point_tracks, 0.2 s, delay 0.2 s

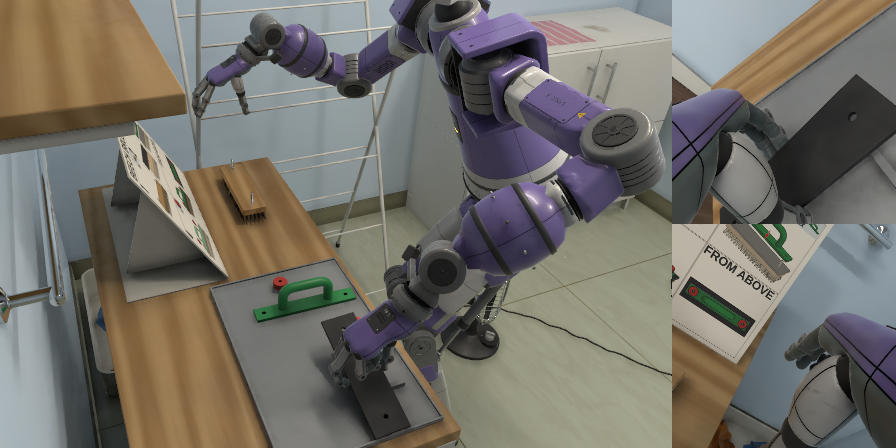R -279 -277 1506, -14 83 54, -91 11 -40, 96, tips 15 -12 123, 21 106 124, 4 106 125, -13 107 122. L 44 232 973, -5 82 58, 92 -19 35, 54, tips 16 -12 124, 24 -81 125, 6 -82 125, -10 -40 63. Base. Camera 791, 4 -82 -58
0: (223.5, 62.9, 1.441)
1: (244.5, 109.4, 1.529)
2: (198.0, 111.1, 1.482)
3: (0.015, -0.012, 0.123)
4: (0.021, 0.106, 0.124)
5: (0.004, 0.106, 0.125)
6: (-0.013, 0.107, 0.122)
10: (368.4, 314.0, 0.904)
11: (383.5, 362.7, 0.986)
12: (341.2, 375.8, 0.960)
13: (0.016, -0.012, 0.124)
14: (0.024, -0.081, 0.125)
15: (0.006, -0.082, 0.125)
16: (-0.010, -0.040, 0.063)
base: (0.000, 0.000, 0.000)

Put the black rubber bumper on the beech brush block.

0: (223.6, 62.9, 1.441)
1: (244.5, 109.4, 1.529)
2: (198.1, 111.1, 1.483)
10: (366.9, 306.3, 0.905)
11: (379.6, 360.2, 0.979)
12: (345.8, 370.4, 0.958)
13: (0.017, -0.032, 0.121)
14: (0.023, -0.072, 0.124)
15: (0.006, -0.070, 0.122)
16: (-0.010, -0.041, 0.059)
